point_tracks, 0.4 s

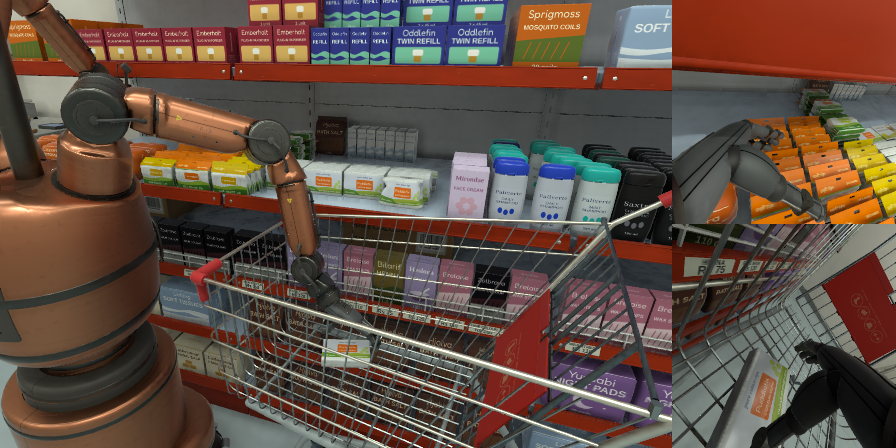R 34 288 999, -1 94 33, 93 13 -34, 81, tips 13 -31 89, 18 110 90, 3 111 91, -10 111 88. L -529 -339 1275, 77 64 -5, -24 21 -95, 81, tips 13 10 103, 18 -89 104, 3 -89 105, -11 -90 102. Camera 1243, 0 -92 -39
0: (350.2, 297.0, 0.960)
1: (329.9, 335.5, 1.016)
2: (368.6, 345.0, 0.982)
3: (0.013, -0.031, 0.089)
4: (0.018, 0.110, 0.090)
5: (0.003, 0.111, 0.091)
6: (-0.010, 0.111, 0.088)
10: (138.1, 91.0, 1.281)
11: (155.8, 114.1, 1.227)
12: (176.3, 115.4, 1.322)
13: (0.013, 0.010, 0.103)
14: (0.018, -0.089, 0.104)
15: (0.003, -0.089, 0.105)
16: (-0.011, -0.090, 0.102)

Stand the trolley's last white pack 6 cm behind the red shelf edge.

0: (348.7, 297.2, 0.965)
1: (328.3, 337.1, 1.016)
2: (367.7, 344.3, 0.989)
3: (0.012, -0.032, 0.089)
5: (0.003, 0.110, 0.091)
